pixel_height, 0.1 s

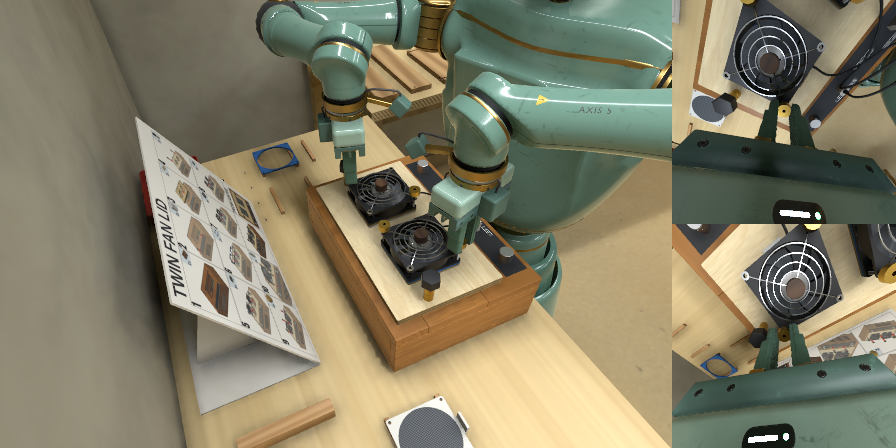R -7 491 607, 1 100 1, 6 0 -100, 17. L 151 493 442, -1 100 0, 77 0 64, 17. Base. Camera 660, -5 71 70, 100 6 0

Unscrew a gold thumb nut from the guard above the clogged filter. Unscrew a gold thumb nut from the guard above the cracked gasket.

R347171170499447501483 L461238168500445499483 B500500500
